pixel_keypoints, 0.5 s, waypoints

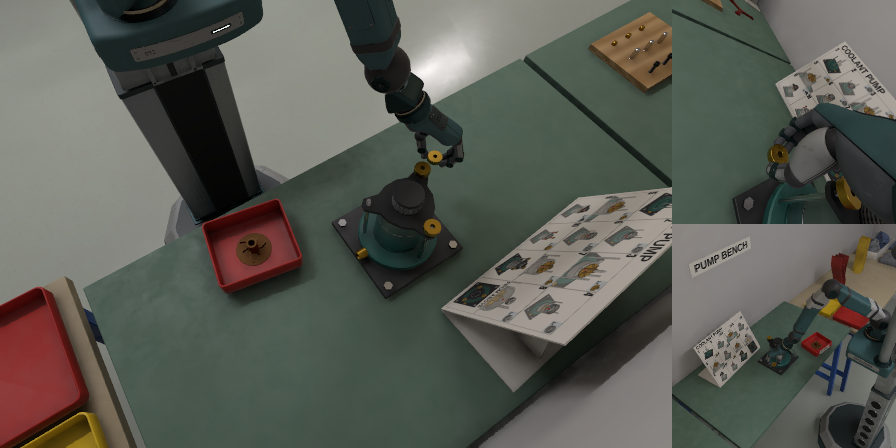R 200 -138 878, 2 46 89, 94 30 -17, 23, tips 15 29 123, 24 67 125, 7 67 124. Base. Camera 837, 0 -45 -89

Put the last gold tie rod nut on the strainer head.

R582315367570385381585392378t501512497i499493498m500494498 B500500500
